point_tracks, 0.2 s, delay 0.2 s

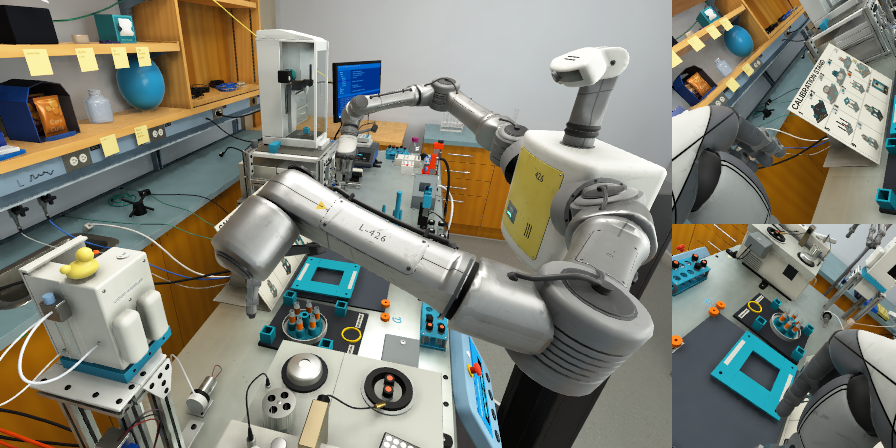R 45 -170 1308, -3 89 46, -23 44 -87, 14, tips 15 29 134, 17 72 136, 7 47 80, -11 43 71. L -157 99 622, -15 74 65, 43 64 -63, 104, tips 9 10 133, 25 -112 135, 6 -113 135, -11 -113 131. Base. Camera 731, 3 -89 -46
0: (349.0, 143.7, 1.253)
1: (348.3, 174.7, 1.323)
2: (346.4, 177.8, 1.294)
3: (0.015, 0.029, 0.134)
4: (0.017, 0.072, 0.136)
5: (0.007, 0.047, 0.080)
6: (-0.011, 0.043, 0.071)
10: (243.3, 229.4, 0.543)
11: (255.1, 308.3, 0.582)
12: (235.4, 255.2, 0.661)
13: (0.009, 0.010, 0.133)
14: (0.025, -0.112, 0.135)
15: (0.006, -0.113, 0.135)
16: (-0.011, -0.113, 0.131)
base: (0.000, 0.000, 0.000)

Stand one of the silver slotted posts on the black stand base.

0: (348.2, 144.1, 1.254)
1: (347.7, 175.0, 1.324)
2: (345.7, 178.2, 1.294)
4: (0.016, 0.072, 0.136)
6: (-0.011, 0.043, 0.072)
10: (241.4, 230.0, 0.544)
11: (253.6, 308.8, 0.583)
12: (234.1, 255.8, 0.662)
base: (0.021, 0.000, 0.002)
